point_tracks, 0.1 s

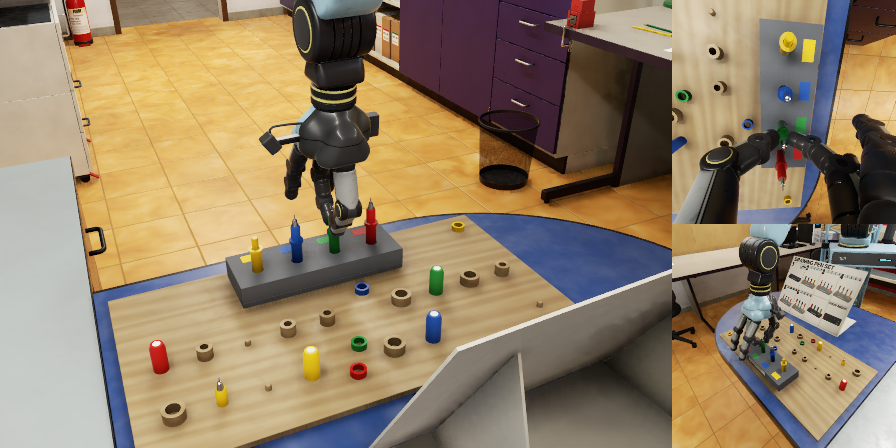R -4 -11 960, -1 83 55, -38 -51 77, 7, tips 0 -17 175, 30 97 176, 0 13 177, -30 96 176. Camera 566, -3 -87 -49
0: (332.4, 140.7, 0.893)
1: (335.5, 219.9, 0.949)
2: (328.6, 210.6, 0.970)
3: (0.000, -0.017, 0.175)
4: (0.030, 0.097, 0.176)
5: (0.000, 0.013, 0.177)
6: (-0.030, 0.096, 0.176)

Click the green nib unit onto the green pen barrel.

0: (332.1, 139.5, 0.893)
1: (334.4, 217.7, 0.952)
2: (329.2, 210.8, 0.967)
3: (0.000, -0.003, 0.169)
4: (0.030, 0.098, 0.175)
5: (0.000, -0.009, 0.167)
